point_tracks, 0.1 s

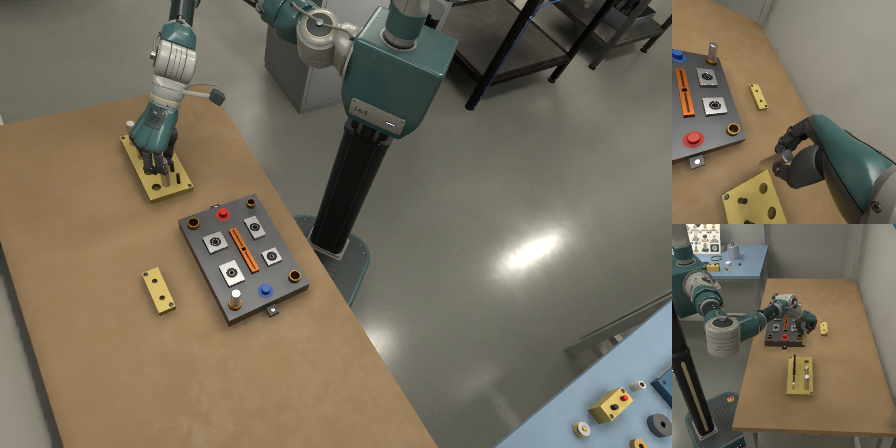R -380 -131 1002, -21 54 81, -31 75 -58, 12, tips 15 33 124, 24 59 125, 7 60 126, -10 41 57, -21 41 52. Base. Camera 980, 21 -54 -81
0: (156.8, 124.5, 0.904)
1: (166.4, 158.9, 1.011)
2: (158.8, 168.7, 0.993)
3: (0.015, 0.033, 0.124)
4: (0.024, 0.059, 0.125)
5: (0.007, 0.060, 0.126)
6: (-0.010, 0.041, 0.057)
7: (-0.021, 0.041, 0.052)
base: (0.000, 0.000, 0.000)

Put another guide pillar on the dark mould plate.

0: (172.6, 140.5, 0.888)
1: (179.5, 176.0, 0.991)
2: (174.8, 182.4, 0.979)
3: (0.016, 0.047, 0.120)
4: (0.022, 0.052, 0.123)
5: (0.006, 0.052, 0.122)
6: (-0.011, 0.042, 0.056)
7: (-0.022, 0.042, 0.051)
base: (0.000, 0.000, 0.001)
